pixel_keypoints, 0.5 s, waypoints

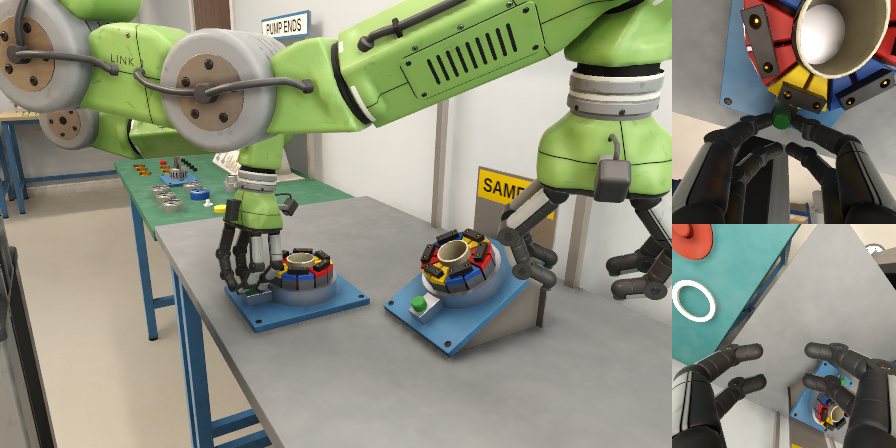R 211 51 435, 6 90 42, -93 -10 34, 40, tips 18 -28 131, 18 28 131, -18 27 130, -18 -27 130. L -142 94 797, -13 98 15, 75 20 -63, 17, tips 18 14 146, 18 -19 147, -18 -8 145, -18 10 145. Base. Camera 1263, -1 -95 -31

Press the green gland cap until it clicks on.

R764386500778594502708580498t500500500i500500500m500500500r500500500 L418471499414585505405579493t500497499i500508498m500501500r500499500 B500500500
